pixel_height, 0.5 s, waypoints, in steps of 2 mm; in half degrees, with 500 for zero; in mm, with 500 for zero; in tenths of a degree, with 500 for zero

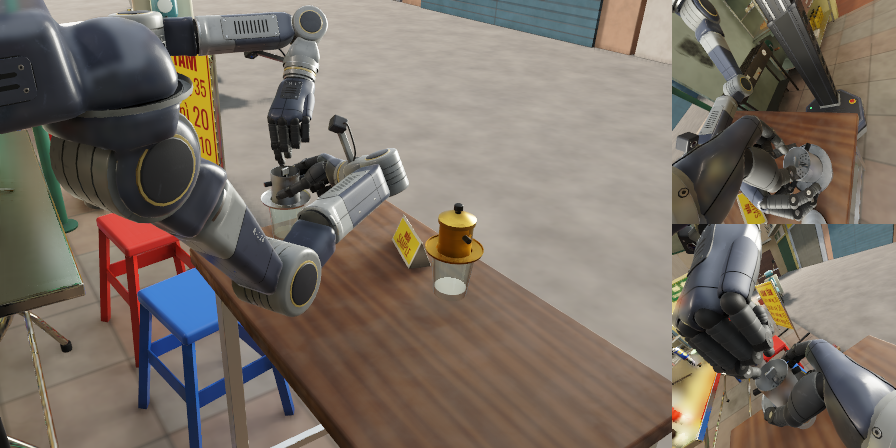R -89 502 1079, -87 48 13, 15 0 99, 71, tips 15 4 124, 23 90 126, 7 90 126, -10 42 58, -22 41 53. L -94 442 1080, 0 100 0, 24 0 97, 10, tips 15 -29 125, 15 -65 125, 6 -43 74, -10 -40 65, -21 -39 60. Base. Camera 1437, 0 48 88, 100 0 0

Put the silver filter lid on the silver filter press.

R291178473500500500510t500494500i500505499m499504499r500498508l501498506 L284154497500500500499t500500500i500500500m500500499r500500500l500500500 B500500500
